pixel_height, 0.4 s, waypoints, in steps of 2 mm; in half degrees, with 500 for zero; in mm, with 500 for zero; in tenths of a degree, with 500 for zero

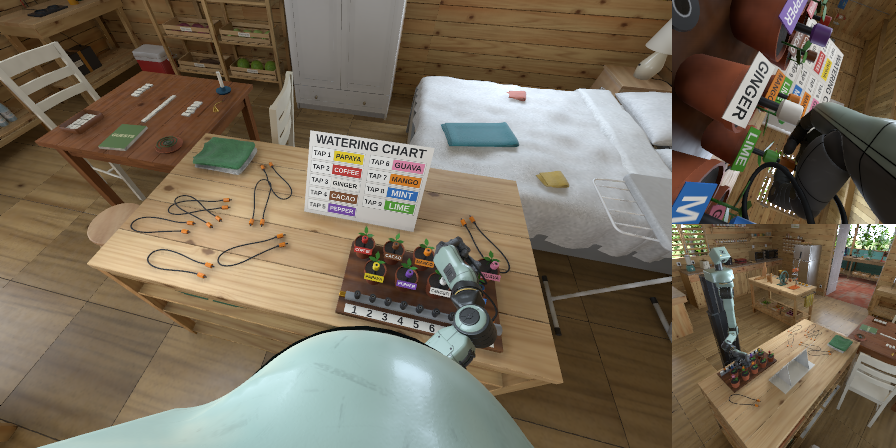R 372 670 412, 71 30 64, -66 -4 75, 10, tips 22 35 129, 24 77 130, 8 52 89, -13 49 79. Base. Camera 1628, 0 79 61, 100 0 0

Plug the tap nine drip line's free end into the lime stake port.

R464251480501500499501t500499500i500501500m500500500r500500500 B500500500
